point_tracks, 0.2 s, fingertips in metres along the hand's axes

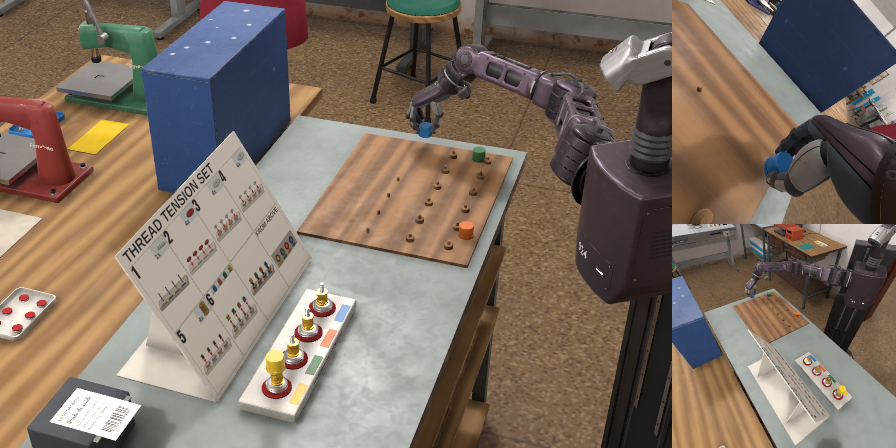R 206 -222 2207, 2 82 57, -98 -10 17, 22, tips 13 21 104, 18 54 106, 3 56 105, -11 48 102, -23 50 92. Base. Camera 1127, -2 -82 -57
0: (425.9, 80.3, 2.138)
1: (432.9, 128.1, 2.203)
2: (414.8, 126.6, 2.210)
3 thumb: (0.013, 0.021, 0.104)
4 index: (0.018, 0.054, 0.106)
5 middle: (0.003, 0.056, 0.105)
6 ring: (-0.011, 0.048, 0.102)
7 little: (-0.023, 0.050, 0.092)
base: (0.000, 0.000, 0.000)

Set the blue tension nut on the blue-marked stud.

0: (425.0, 77.9, 2.128)
1: (428.9, 125.7, 2.193)
2: (417.1, 124.8, 2.198)
3 thumb: (0.014, 0.033, 0.101)
4 index: (0.017, 0.046, 0.103)
5 middle: (0.003, 0.051, 0.104)
6 ring: (-0.011, 0.049, 0.102)
7 little: (-0.023, 0.051, 0.092)
